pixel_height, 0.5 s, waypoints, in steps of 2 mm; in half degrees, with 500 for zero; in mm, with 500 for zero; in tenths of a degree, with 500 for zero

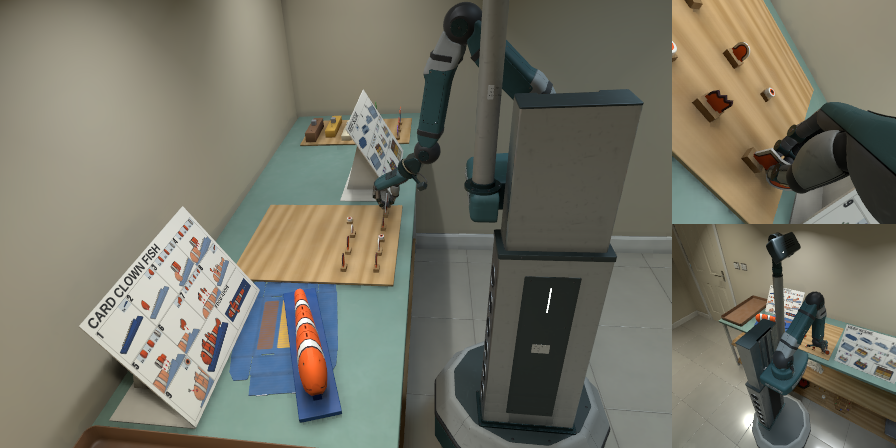R 90 773 1366, -3 97 25, -99 -7 15, 0, tips 15 40 124, 24 54 125, 6 54 125. Base. Camera 1637, -5 52 85, 100 9 0

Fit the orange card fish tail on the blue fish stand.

R379195452500500500500t501512496i499492497m500493497 B500500500
